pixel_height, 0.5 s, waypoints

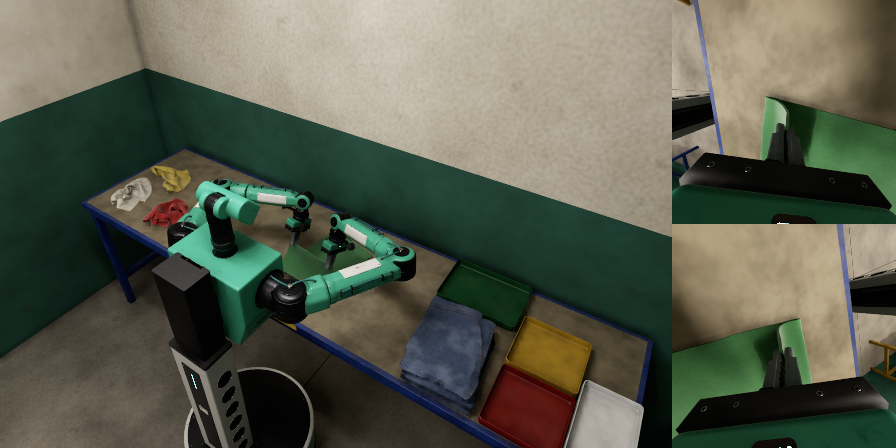R -30 1359 1401, -25 93 -26, -65 -36 -66, 4. L -188 1359 1547, -26 93 -26, 66 37 66, 3. Base. Camera 1470, 0 63 78, 100 0 0

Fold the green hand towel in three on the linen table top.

R336265069492500509502 L302243069491500509497 B500500500
